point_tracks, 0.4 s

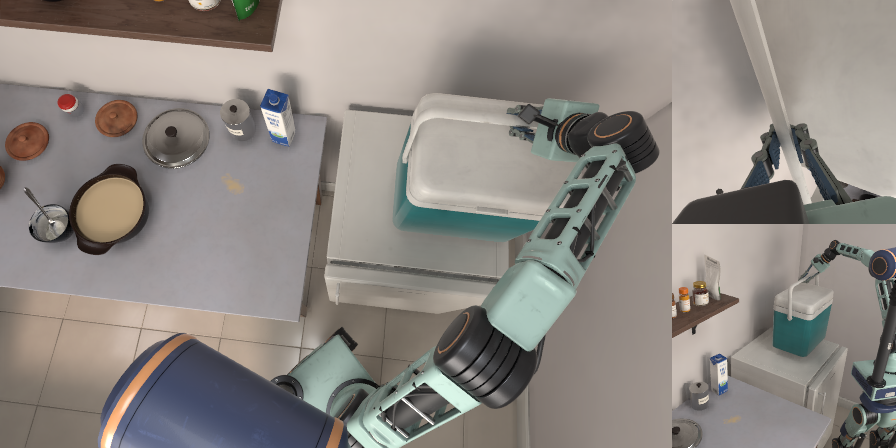R 367 -215 794, -10 -37 92, -10 93 37, 14. Camera 1157, 0 -27 -96
0: (550.6, 126.5, 0.683)
1: (516.9, 109.5, 0.788)
2: (512.5, 126.5, 0.800)

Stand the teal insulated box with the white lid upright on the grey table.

0: (553.5, 125.9, 0.669)
1: (517.5, 112.8, 0.777)
2: (514.8, 123.0, 0.784)
